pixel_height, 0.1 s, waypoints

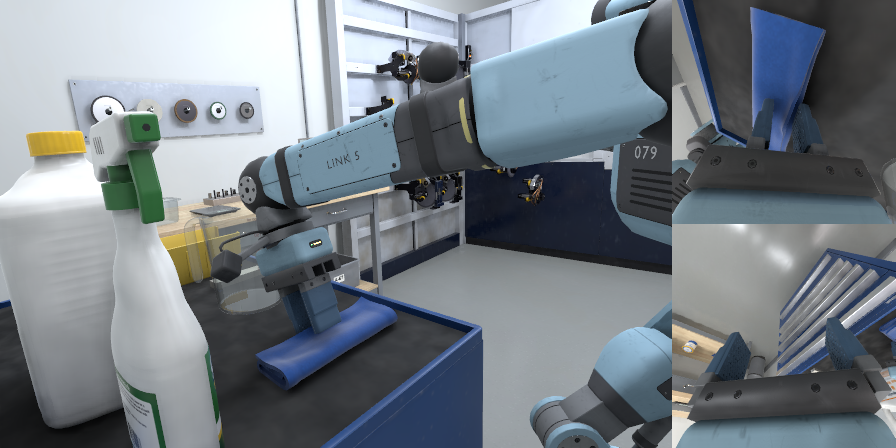R 200 53 772, 0 100 0, -3 0 -100, 94. L -40 213 438, 27 93 -26, -65 37 66, 27. Camera 244, -2 21 98, 100 8 0

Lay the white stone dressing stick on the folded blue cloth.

R439157192 L315317033500500500500
